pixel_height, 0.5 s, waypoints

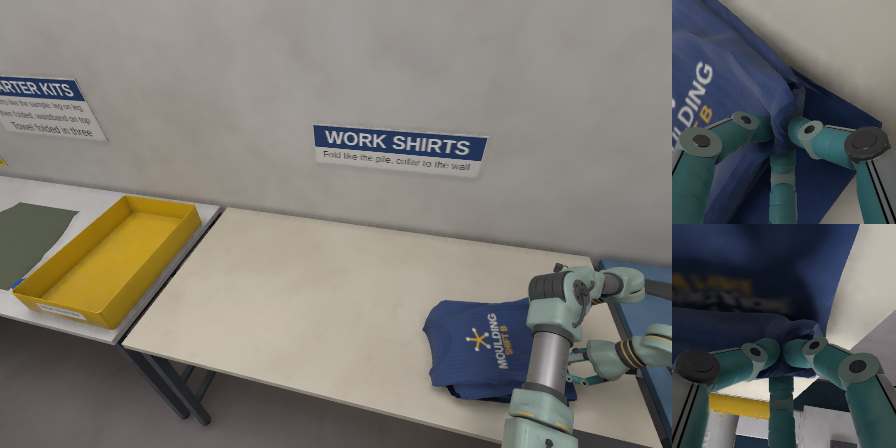R 549 904 423, -54 82 20, -54 -16 -83, 6, tips 0 -12 146, 7 4 146, -12 4 146. L 570 906 610, -48 83 29, 58 4 82, 5, tips 0 9 146, 11 -7 146, -8 -6 145. Base. Camera 1045, -3 66 75, 100 4 0

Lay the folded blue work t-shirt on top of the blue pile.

R567369135500500500504t500519489i477487483m524489484 L542309133500500500503t500484490i478514484m521513484
